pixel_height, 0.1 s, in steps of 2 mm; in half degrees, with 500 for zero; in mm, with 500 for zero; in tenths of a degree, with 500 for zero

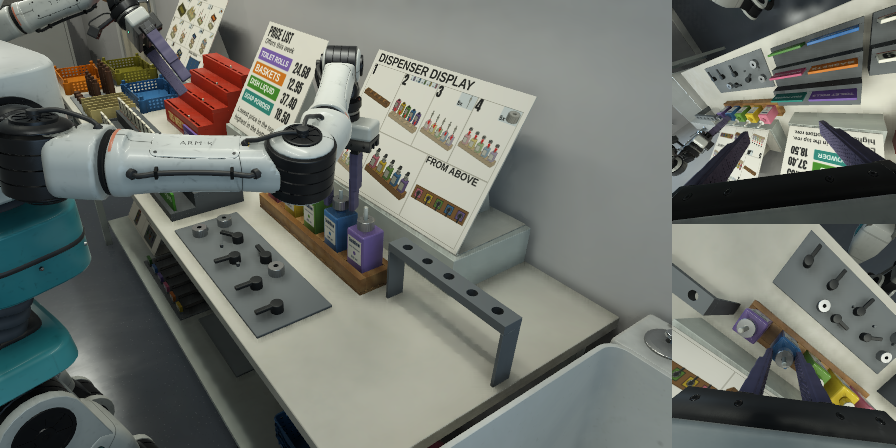R 8 492 915, 0 100 0, -90 -1 43, 41. L -356 355 1237, 59 77 -22, -32 48 81, 128. Base. Camera 1445, 0 51 86, 100 0 0

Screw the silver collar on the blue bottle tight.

R340200476500500500500 B500500500
